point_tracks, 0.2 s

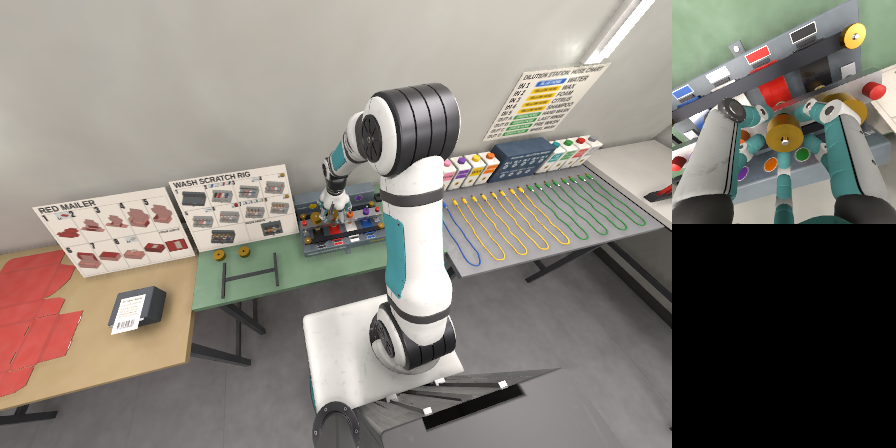R -10 -40 898, -4 52 85, -45 -77 45, 51, tips 0 -34 146, 32 -10 146, 19 27 146, -19 27 147, -32 -10 146. Base. Head -14 54. Camera 837, 0 -58 -81
0: (333.7, 194.1, 0.795)
1: (336.6, 219.8, 0.882)
2: (328.8, 206.5, 0.914)
3: (0.000, -0.034, 0.146)
4: (0.032, -0.010, 0.146)
5: (0.019, 0.027, 0.146)
6: (-0.019, 0.027, 0.147)
7: (-0.032, -0.010, 0.146)
base: (0.000, 0.000, 0.000)
head: (-0.250, 0.950)

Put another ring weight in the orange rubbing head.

0: (333.7, 192.5, 0.789)
1: (336.6, 218.6, 0.875)
2: (328.6, 205.2, 0.907)
5: (0.019, 0.027, 0.147)
7: (-0.032, -0.010, 0.147)
